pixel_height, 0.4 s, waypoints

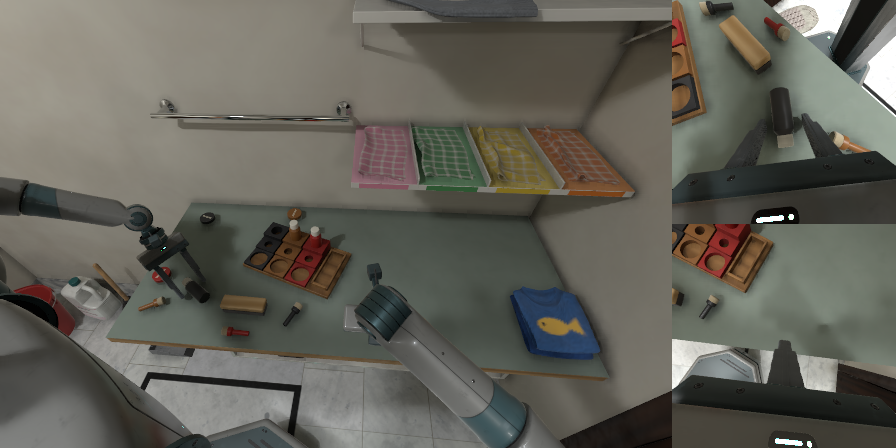R 70 687 344, 3 93 37, 99 0 -10, 0. L -476 808 548, 37 88 -30, -62 0 -78, 66. Base. Camera 834, -2 71 71, 100 3 0

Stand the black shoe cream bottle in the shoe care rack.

R373326148500500500500 L191287020501500500499 B500500500
